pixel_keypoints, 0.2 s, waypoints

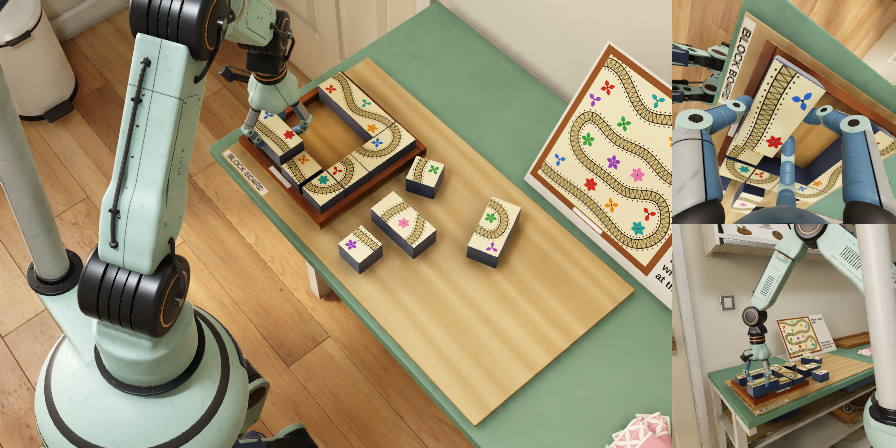R -105 -180 1617, 5 53 84, 78 -55 30, 54, tips 0 -47 146, 21 20 144, -23 20 144. Base. Camera 1345, -7 -53 -85

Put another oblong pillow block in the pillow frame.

R437293499431370500457345497t500521496i493489496m506489497 B500500500
